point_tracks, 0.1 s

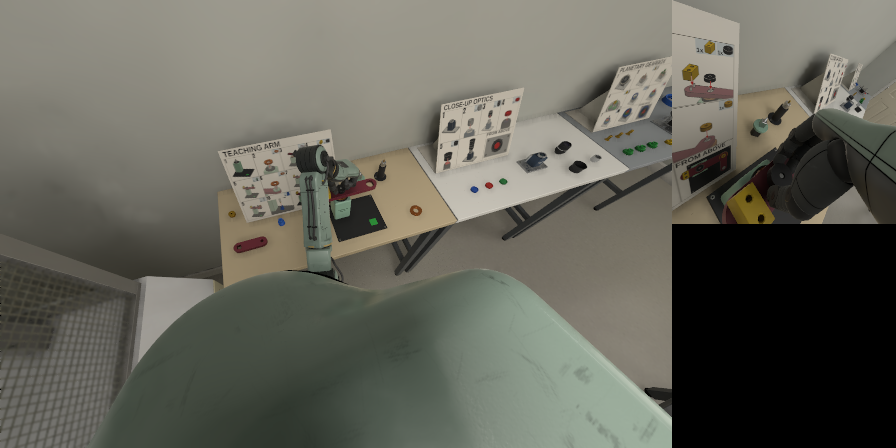R 18 -136 833, 0 49 87, 76 -56 32, 27, tips 20 32 148, 31 78 150, 8 79 150, -13 50 69. Base. Head -34 60. Camera 830, 0 -50 -87
0: (340.7, 162.9, 0.729)
1: (335.0, 189.7, 0.825)
2: (344.5, 183.2, 0.841)
3: (0.020, 0.032, 0.148)
4: (0.031, 0.078, 0.150)
5: (0.008, 0.079, 0.150)
6: (-0.013, 0.050, 0.069)
base: (0.000, 0.000, 0.000)
head: (-0.595, 1.049)

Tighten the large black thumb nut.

0: (340.4, 162.3, 0.728)
1: (335.9, 187.5, 0.828)
2: (343.8, 184.7, 0.835)
3: (0.020, 0.038, 0.147)
4: (0.030, 0.074, 0.149)
5: (0.008, 0.076, 0.149)
6: (-0.013, 0.051, 0.068)
head: (-0.592, 1.049)
